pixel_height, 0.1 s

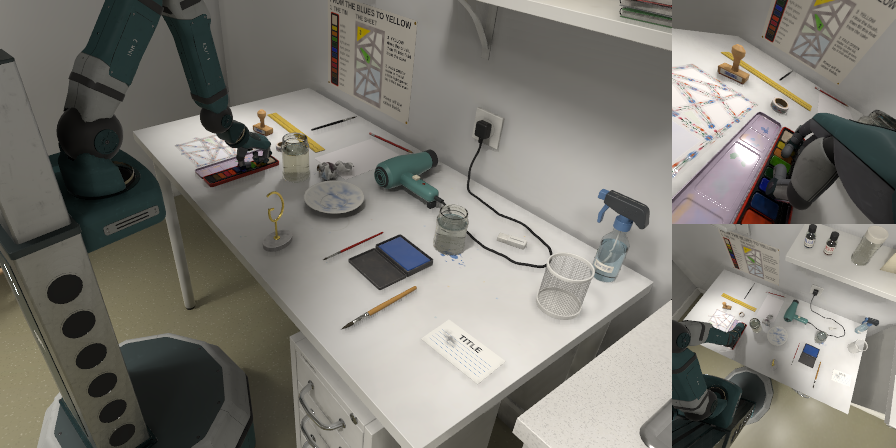R -220 714 1273, -13 97 19, 82 0 57, 7, tips 18 30 106, 19 59 107, 7 45 65. Base. Camera 717, 0 58 81, 100 -1 0

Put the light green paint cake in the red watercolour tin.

R253166003500500500505t500496501i500503500m500500500 B500500500
